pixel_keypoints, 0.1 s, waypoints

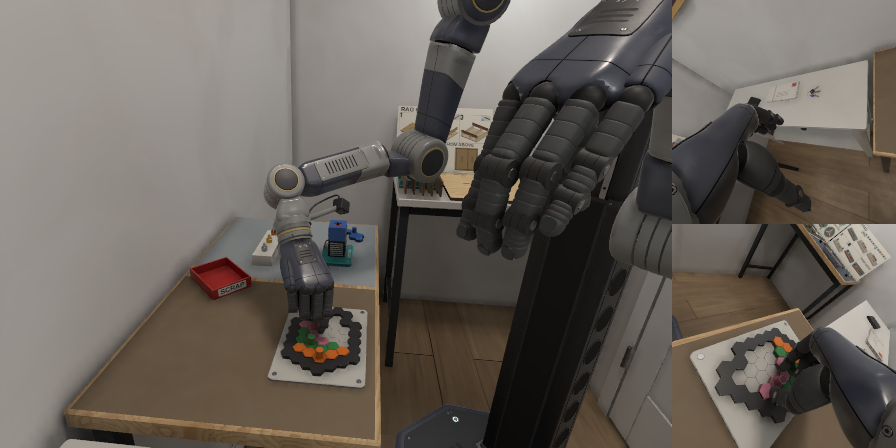R -33 163 666, -1 94 33, 41 30 -86, 12, tips 15 28 125, 15 66 125, 7 44 73, -10 40 66, -21 39 59. L 139 -10 275, -3 92 39, 85 -19 50, 96, tips 15 12 123, 21 -106 124, 4 -106 125, -13 -107 122, -28 -104 102. Base. Camera 443, 3 -92 -39

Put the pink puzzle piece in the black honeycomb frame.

R480539494477630492483642499t500500499i500500500m500500500r500500500l500500499 L740190502 B500500500
